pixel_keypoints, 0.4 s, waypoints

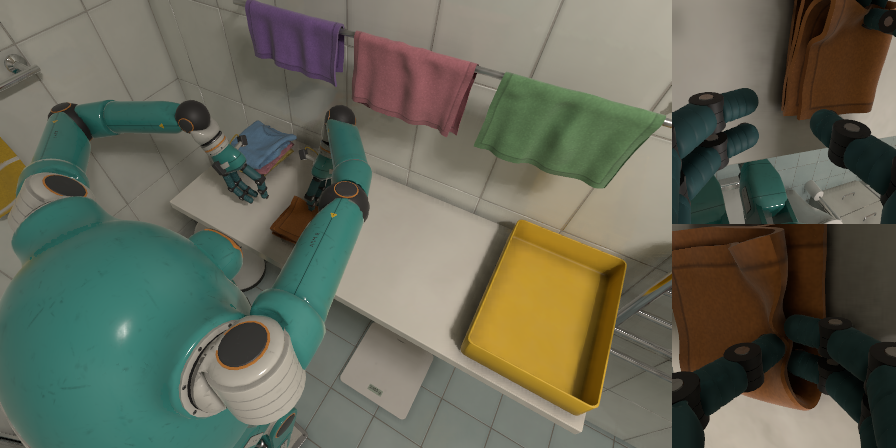R -60 -50 1013, -30 83 47, 43 -32 84, 0, tips 0 -8 143, 12 8 145, -12 8 145. L -201 -75 966, 48 67 57, 78 -3 -62, 30, tips 0 24 145, 12 -23 147, -12 -23 147. Base. Camera 1667, -2 -61 -79

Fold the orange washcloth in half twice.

R488410499474474496480468505t500492502i500507502m500507502 L390400500426453502415455497t500500500i500500500m500500500
